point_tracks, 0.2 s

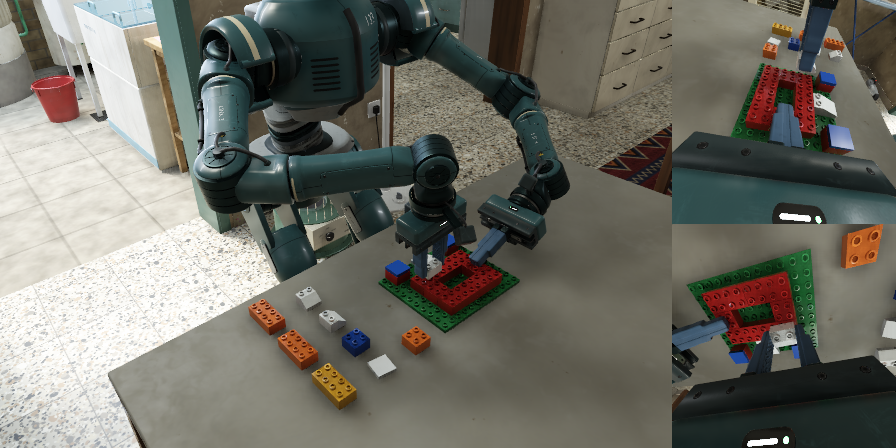R 157 67 888, 9 74 66, -78 47 -42, 30. L 251 60 939, -69 68 -22, -62 -41 67, 0. Base. Camera 626, -4 -83 -56
0: (430.9, 208.3, 0.809)
1: (439.2, 255.4, 0.899)
2: (417.9, 270.5, 0.878)
10: (518.8, 211.0, 0.966)
11: (472.5, 254.5, 0.946)
12: (481.5, 259.6, 0.932)
base: (0.000, 0.000, 0.000)

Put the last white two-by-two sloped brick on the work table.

0: (414.7, 220.7, 0.785)
1: (417.2, 276.0, 0.864)
2: (407.7, 282.2, 0.854)
10: (518.2, 214.1, 0.970)
11: (472.3, 258.0, 0.951)
12: (481.2, 263.2, 0.938)
